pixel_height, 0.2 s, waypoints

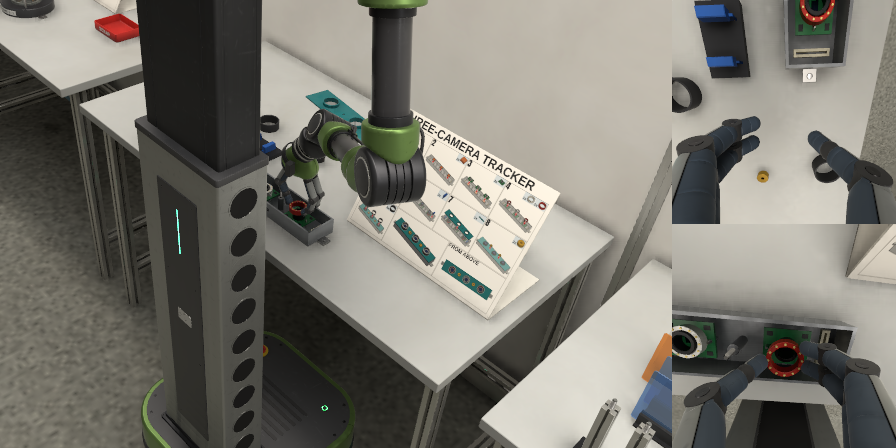R -5 1064 1366, 1 100 -1, 82 -1 -57, 34, tips 0 -26 145, 12 25 147, -12 25 146. L -249 1021 1677, 0 100 0, -79 0 -61, 52, tips 0 35 145, 12 -34 146, -12 -34 147. Base. Camera 1123, 5 63 77, 100 -8 0

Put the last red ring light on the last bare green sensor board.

R298202059500500500485t500508498i500494499m500493498 L208109102500500500501t500500500i500500500m500500500 B500500500
